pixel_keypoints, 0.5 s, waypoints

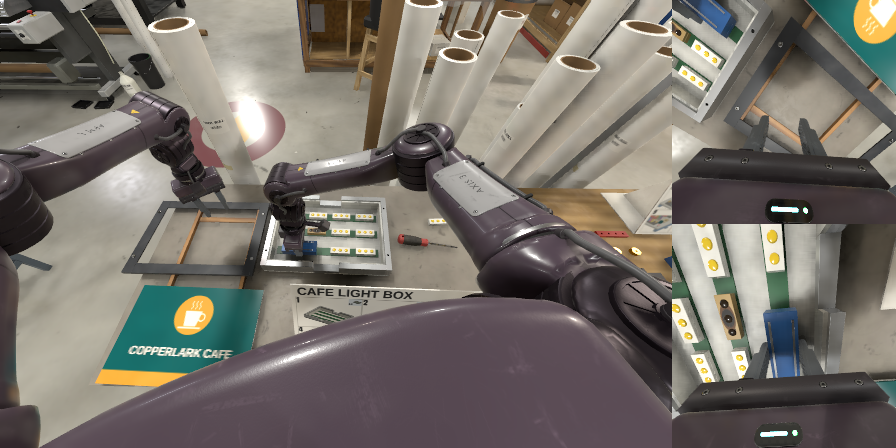R -116 72 723, 0 54 84, -4 84 -54, 39. L -355 -45 663, 5 61 79, -85 44 -28, 42. Base. Head -17 57. Camera 1573, 0 -54 -84

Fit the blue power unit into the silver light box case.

R458505513464524507462543515 L358429500 B500500500
